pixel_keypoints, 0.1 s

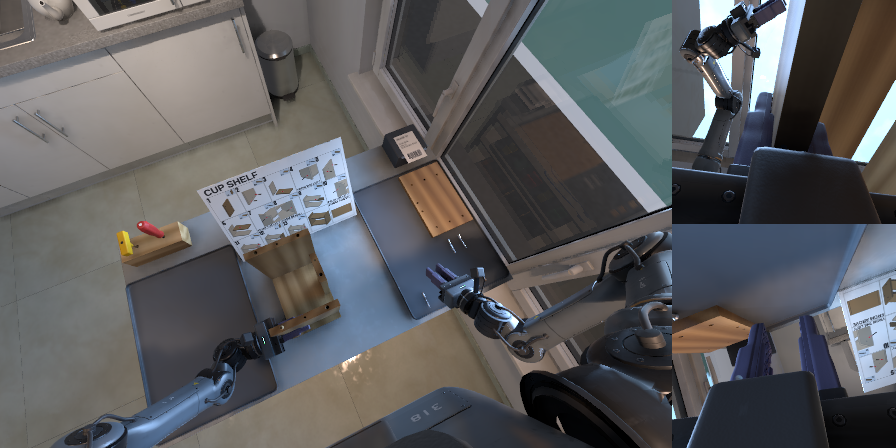R 297 143 869, -40 -43 81, -91 29 -30, 26. L -90 271 791, 92 -38 12, -40 -87 30, 20. Base. Camera 962, 0 -33 -94

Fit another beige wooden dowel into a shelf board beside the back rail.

R638625499615580499603588504 L425674498465640495468650503 B500500500
